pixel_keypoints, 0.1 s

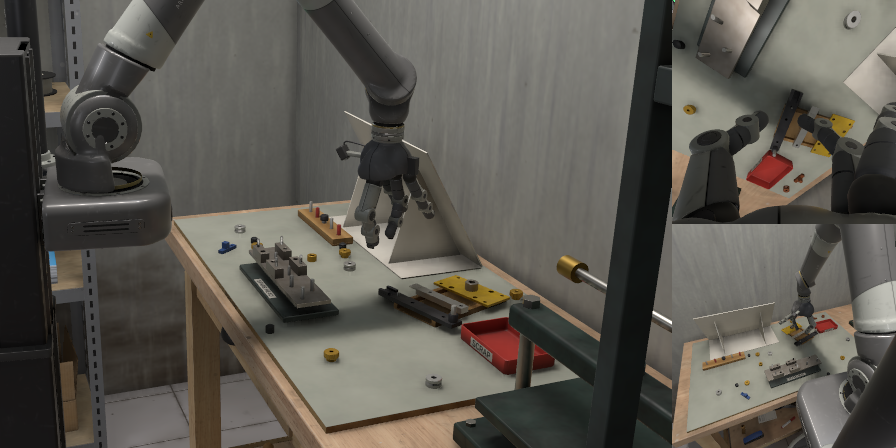R 86 13 1681, -3 95 32, 56 -25 79, 39, tips 0 -34 176, 30 124 158, 0 29 178, -30 124 158. Base. Camera 707, 3 -95 -32

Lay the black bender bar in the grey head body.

R559437496547536496566523497t500501500i500501500m500500500r500501500
